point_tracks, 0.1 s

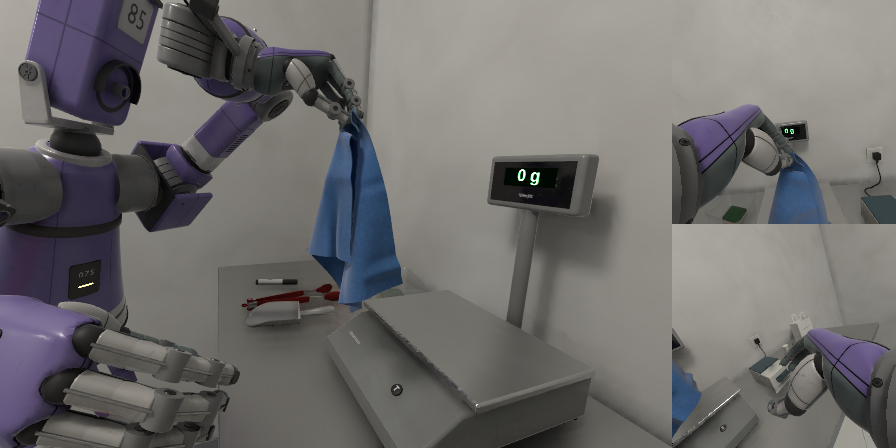R -104 107 228, 69 43 59, 67 -7 -74, 55, tips 15 12 124, 21 82 125, 4 82 125, -12 82 122. L 17 -146 413, 65 76 -4, -70 57 -43, 0, tips 16 -42 123, 22 -54 126, 4 -51 124, -13 -48 122. Camera 1290, 4 -98 -17
0: (-28.0, 332.2, 0.157)
1: (180.2, 354.7, 0.255)
2: (214.9, 383.2, 0.200)
3: (0.015, 0.012, 0.124)
4: (0.021, 0.082, 0.125)
5: (0.004, 0.082, 0.125)
6: (-0.012, 0.082, 0.122)
10: (290.9, 49.1, 0.418)
11: (342.7, 118.1, 0.409)
12: (352.9, 111.9, 0.417)
13: (0.016, -0.042, 0.123)
14: (0.022, -0.054, 0.126)
15: (0.004, -0.051, 0.124)
16: (-0.013, -0.048, 0.122)

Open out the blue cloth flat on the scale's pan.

0: (-28.3, 332.5, 0.157)
1: (180.0, 354.9, 0.255)
2: (214.9, 383.5, 0.200)
3: (0.015, 0.011, 0.124)
5: (0.004, 0.081, 0.125)
10: (298.9, 45.0, 0.408)
11: (353.5, 116.8, 0.408)
12: (362.5, 110.7, 0.418)
13: (0.017, -0.059, 0.116)
14: (0.020, -0.041, 0.120)
15: (0.005, -0.047, 0.122)
